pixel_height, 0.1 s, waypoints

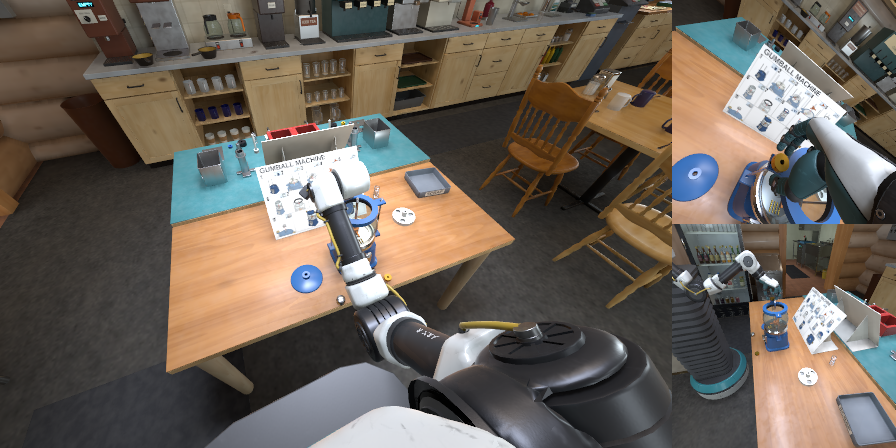R -17 551 545, -2 100 0, -32 0 95, 35, tips 15 21 124, 24 71 125, 6 72 126, -10 41 65, -22 40 57. Base. Head -25 48. Camera 839, 0 74 67, 100 0 0

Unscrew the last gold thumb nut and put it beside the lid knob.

R330211287500587498499t500500500i500500500m500499499r500499501l500500502 B500500500 E501500
